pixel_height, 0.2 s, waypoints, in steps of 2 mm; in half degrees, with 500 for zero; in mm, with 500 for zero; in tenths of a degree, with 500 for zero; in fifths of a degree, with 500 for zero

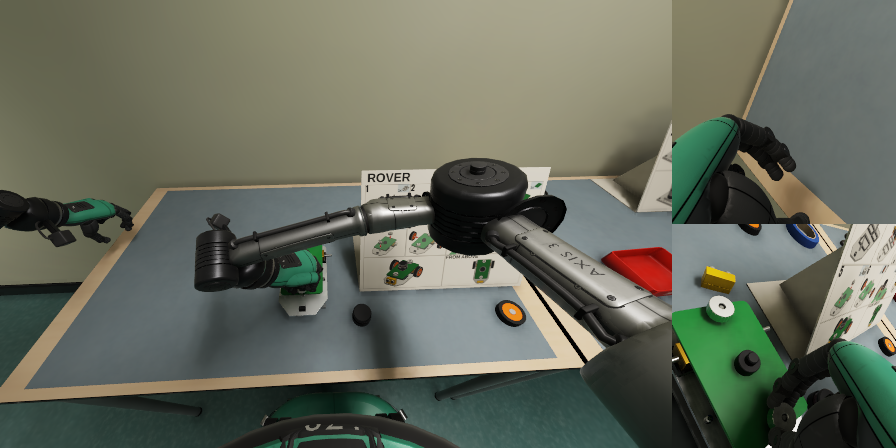R -77 443 234, -1 100 0, 83 1 56, 15, tips 10 32 124, 24 58 124, 8 66 125, -10 42 56, -22 41 51. L -607 473 404, -27 96 12, -41 0 -91, 37, tips 15 -21 124, 23 -72 125, 7 -72 125, -10 -40 66, -22 -39 59. Base. Head -2 42. Camera 1341, 0 73 68, 100 0 0

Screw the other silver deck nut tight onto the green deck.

R300284449500502499485t511526490i498495498m497483492r500501499l500500500 L115231435500500500501t500501499i500500500m500500500r500500500l500500500 B500500500
